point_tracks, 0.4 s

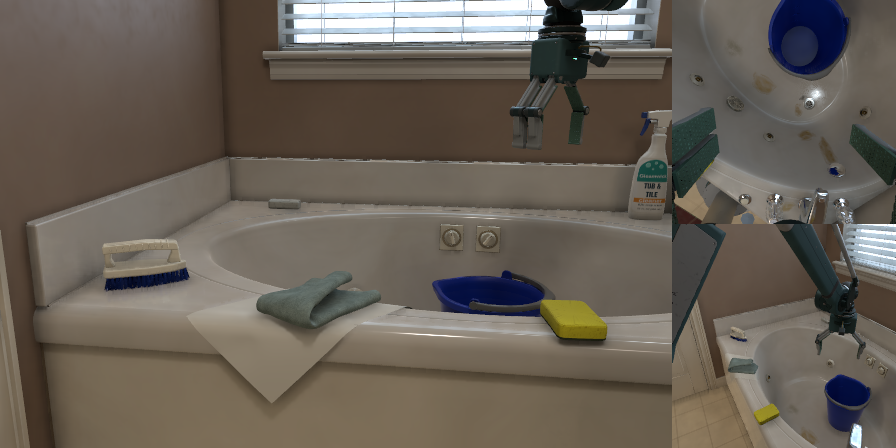R 447 -161 1163, 0 97 23, 80 -13 59, 164. Camera 847, 0 -97 -23
0: (556.1, 85.8, 1.136)
1: (524.2, 147.8, 1.108)
2: (574.9, 143.1, 1.217)

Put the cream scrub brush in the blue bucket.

0: (555.8, 89.8, 1.137)
1: (524.0, 151.8, 1.110)
2: (574.6, 146.7, 1.219)
